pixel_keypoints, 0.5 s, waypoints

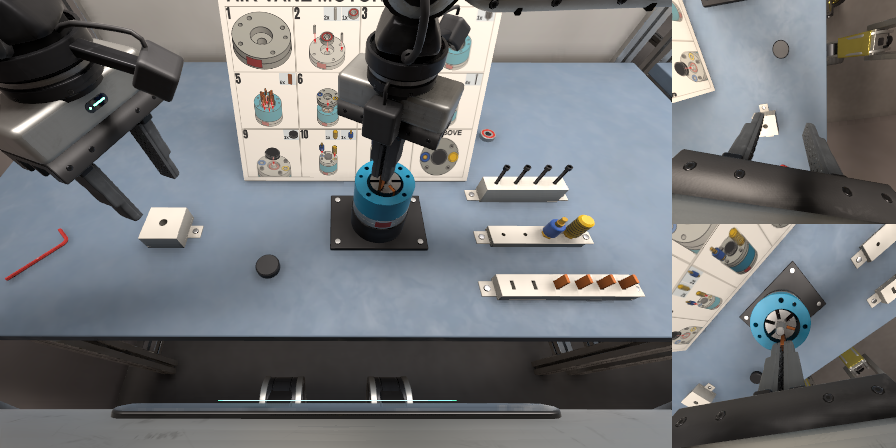R 61 -72 381, 0 54 84, 87 42 -27, 3. L -199 -39 316, 0 54 84, -36 78 -50, 50. Base. Head 0 57. Camera 437, 0 -54 -84

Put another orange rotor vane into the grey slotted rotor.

R561283508539411504552419507 B500500500 E500500
